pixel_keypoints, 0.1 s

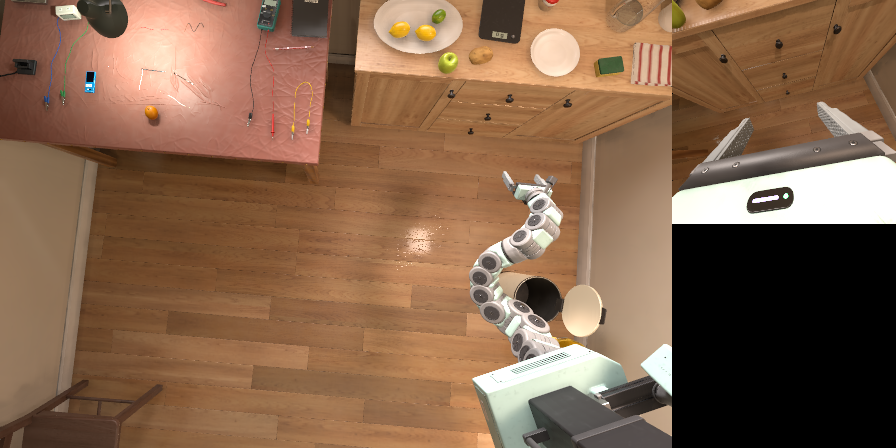R 706 -179 1389, 9 -56 82, 99 11 -4, 110. Base. Camera 2251, 0 -6 -100

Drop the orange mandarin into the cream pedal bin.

R687450500658424498692429500 B500500500
